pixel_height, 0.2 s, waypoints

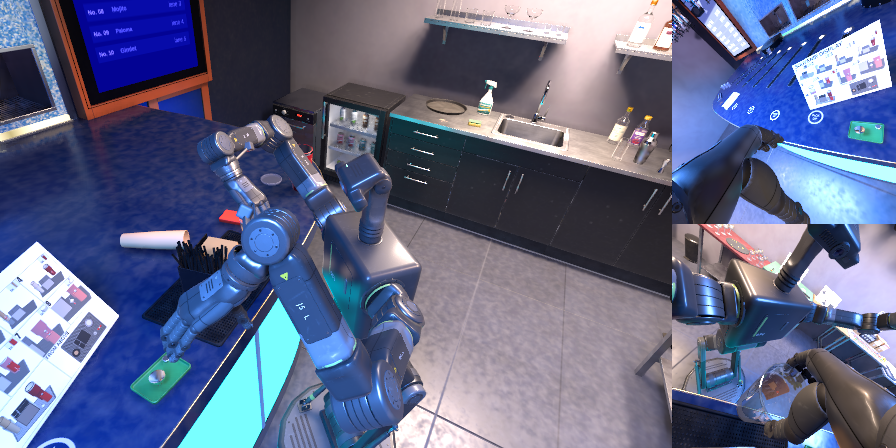R -181 649 881, 0 100 1, 85 0 -53, 76, tips 14 5 124, 21 96 125, 4 95 125, -12 91 122, -27 92 108. L -167 537 411, 1 100 2, 93 -1 37, 96, tips 15 12 123, 21 -106 124, 4 -106 125, -13 -107 122, -28 -104 102. Base. Camera 948, 4 59 81, 100 -7 0

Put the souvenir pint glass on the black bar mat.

R256217301499500500485t504543492i498476501m502483499r500500500l500501500 L215323417499500500500 B504506511
